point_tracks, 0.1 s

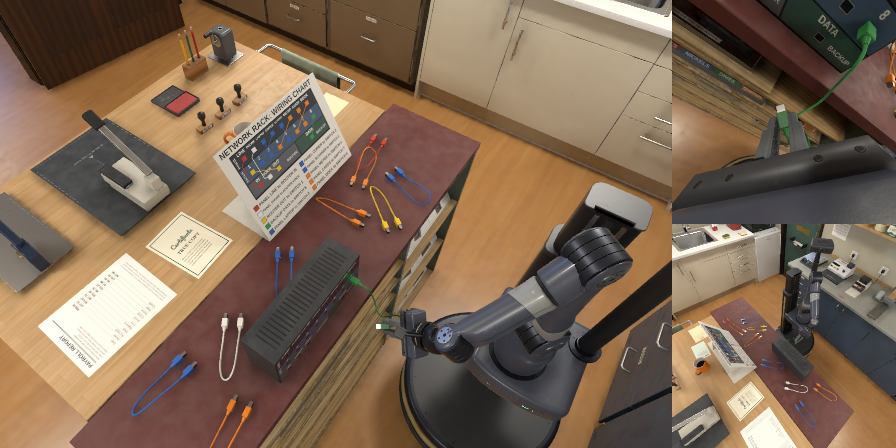R 137 268 1204, -56 2 83, -6 -100 -2, 15. Base. Camera 2005, 0 -58 -82
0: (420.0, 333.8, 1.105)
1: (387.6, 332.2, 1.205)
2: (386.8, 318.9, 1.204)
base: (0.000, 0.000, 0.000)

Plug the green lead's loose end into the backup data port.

0: (419.0, 331.5, 1.097)
1: (385.6, 327.9, 1.195)
2: (385.9, 320.0, 1.196)
